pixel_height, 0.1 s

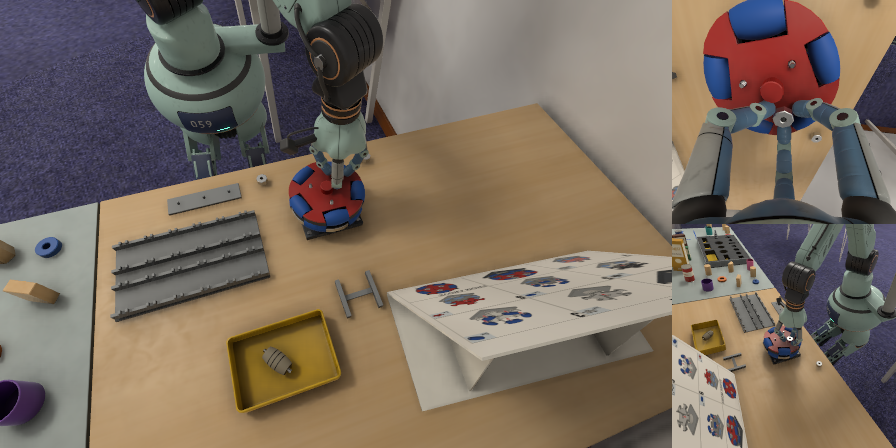R 16 484 394, 0 100 1, 6 -1 100, 24, tips 0 -20 146, 17 10 146, -17 10 146. Base. Camera 572, 2 86 50, 100 -3 0

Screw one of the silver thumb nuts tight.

R337168103500499500496t500504501i497499501m503498501 B500500500
